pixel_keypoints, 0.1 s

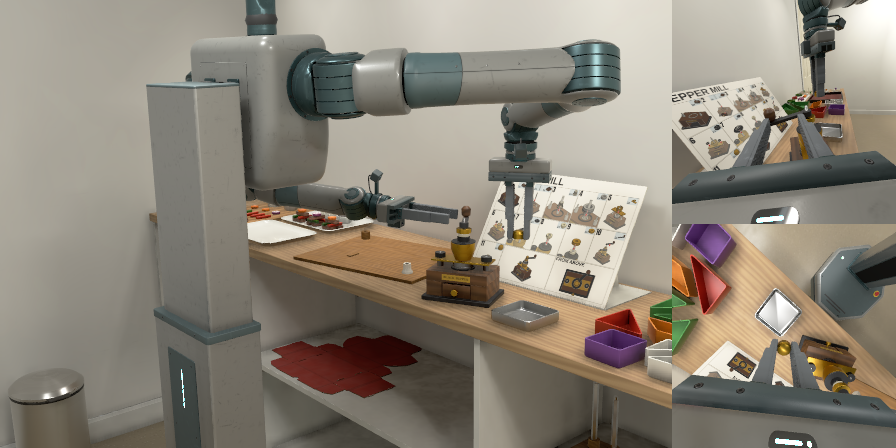R 404 20 1752, 3 97 22, -93 -6 36, 24. L 278 -19 1955, 88 13 -46, -47 21 -86, 51. Base. Camera 607, -3 -97 -22

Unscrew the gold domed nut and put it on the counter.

R705460472710543472697540473 L561493488600505485612495489 B500500500
